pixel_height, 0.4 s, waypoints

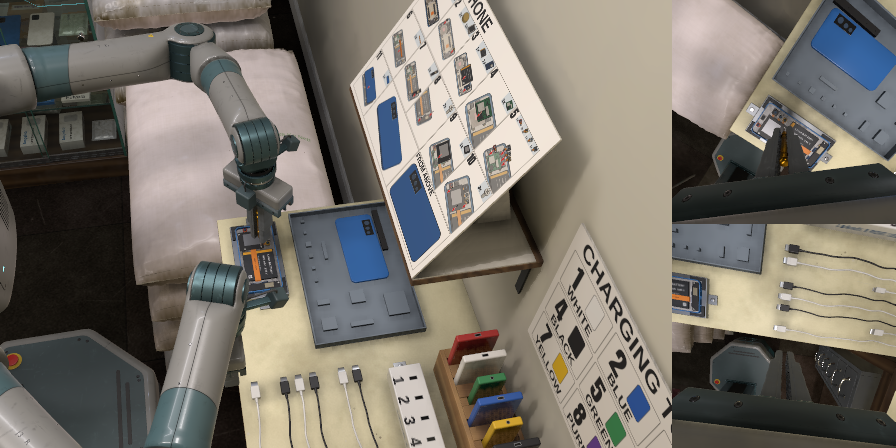R -121 1107 547, 0 100 0, 21 0 -98, 8. L -95 1158 879, 0 100 0, 82 0 -58, 10. Base. Camera 1219, 4 79 62, 100 -5 0

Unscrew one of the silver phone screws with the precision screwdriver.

R230374112500500500501 L260233062500623500490 B500500500
